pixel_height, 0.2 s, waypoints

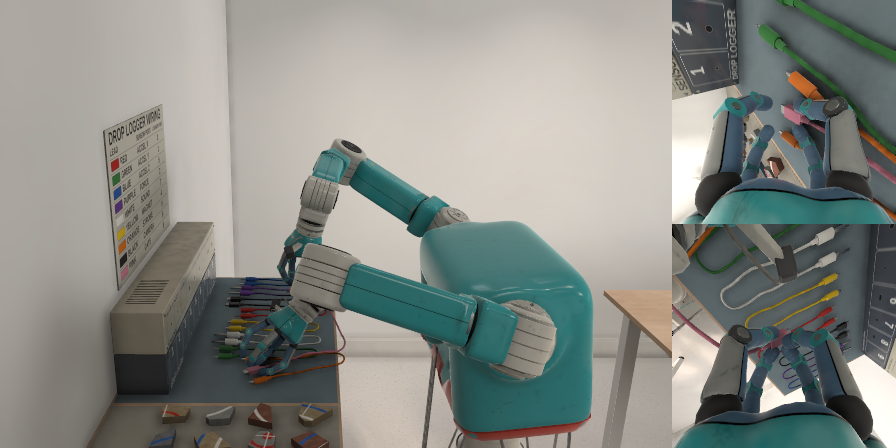R -84 528 1282, -26 96 9, -38 -19 90, 8, tips 0 -16 122, 6 0 117, 0 5 116, -17 0 122. L -151 628 1107, -66 66 -34, 10 53 84, 35, tips 0 23 122, 26 0 123, 0 -26 123, -23 0 122. Base. Camera 650, 0 29 96, 100 -2 0

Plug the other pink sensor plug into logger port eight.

R293281122500500500492t499513493i491500494m500492496r524506484 L254363018500500500506t500505501i500500500m500500500r495500502
